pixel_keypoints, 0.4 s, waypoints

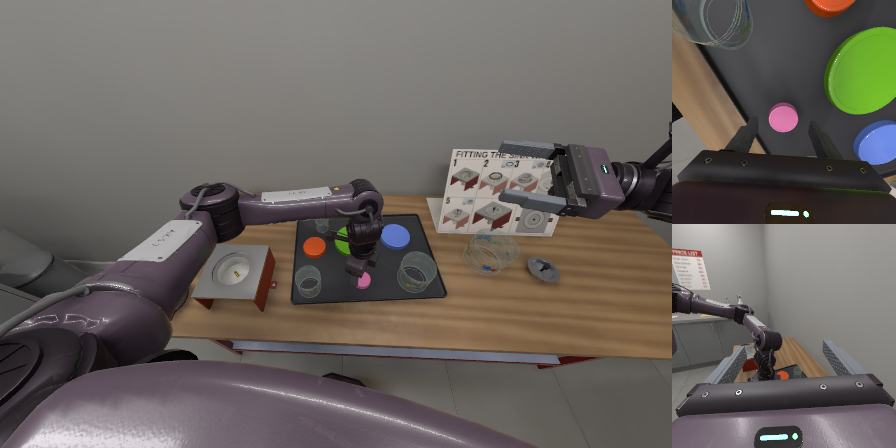R 284 -89 368, -93 -24 29, 36 -78 51, 110. L 72 140 675, 4 62 78, 43 -72 54, 72. Base. Camera 680, 0 -64 -77

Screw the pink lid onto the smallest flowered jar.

R762438498671460498669382498 L531544524531556521522594517 B500500500
